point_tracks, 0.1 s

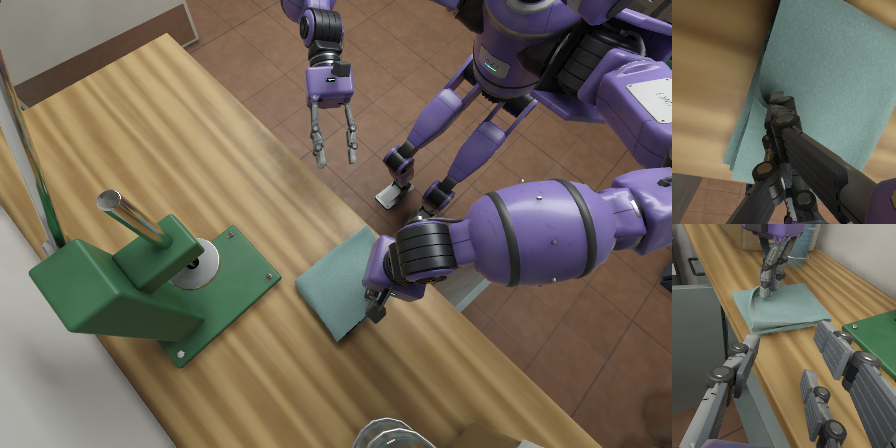R 1 -139 686, 12 99 7, -98 13 -12, 50. L 75 117 671, -17 33 93, -94 -34 -5, 0. Camera 1605, 7 -36 -93
0: (328.3, 94.2, 0.678)
1: (352.3, 152.5, 0.690)
2: (318.3, 156.1, 0.682)
10: (392.6, 270.0, 0.559)
11: (368.3, 280.2, 0.671)
12: (377.7, 283.5, 0.672)

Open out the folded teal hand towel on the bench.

0: (328.2, 94.1, 0.678)
1: (352.2, 152.5, 0.690)
2: (318.3, 156.0, 0.682)
10: (393.7, 270.3, 0.560)
11: (369.2, 280.4, 0.672)
12: (378.6, 283.7, 0.673)
